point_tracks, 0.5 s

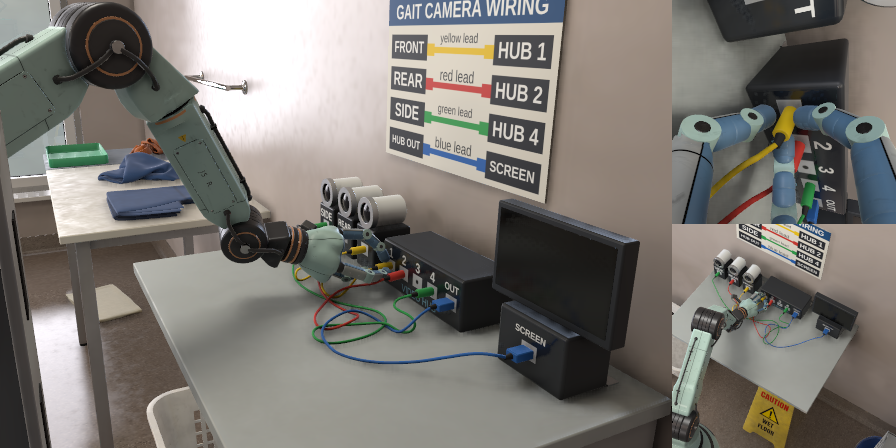R 76 74 1086, 89 24 39, 46 -52 -72, 16, tips 0 -16 146, 14 9 145, -14 8 146. Base. Camera 427, 0 -96 -29
0: (316.3, 250.5, 1.039)
1: (373.5, 270.8, 1.099)
2: (384.1, 260.9, 1.073)
3: (0.000, -0.016, 0.146)
4: (0.014, 0.009, 0.145)
5: (-0.014, 0.008, 0.146)
base: (0.000, 0.000, 0.000)

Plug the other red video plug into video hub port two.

0: (316.6, 250.3, 1.039)
1: (372.4, 272.1, 1.102)
2: (385.8, 259.6, 1.070)
3: (0.000, -0.020, 0.146)
4: (0.018, 0.011, 0.146)
5: (-0.020, 0.012, 0.147)
